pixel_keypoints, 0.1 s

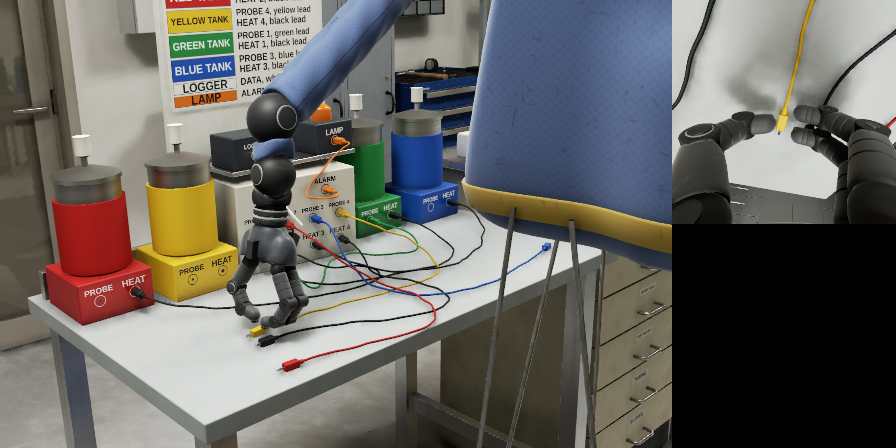R -130 174 1380, -9 98 16, 81 16 -56, 19, tips 0 -21 159, 15 20 160, -15 20 160. Base. Camera 575, -3 -96 -28

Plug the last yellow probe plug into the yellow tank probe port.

R431553501418648501434655501t500500500i500500500m500500500
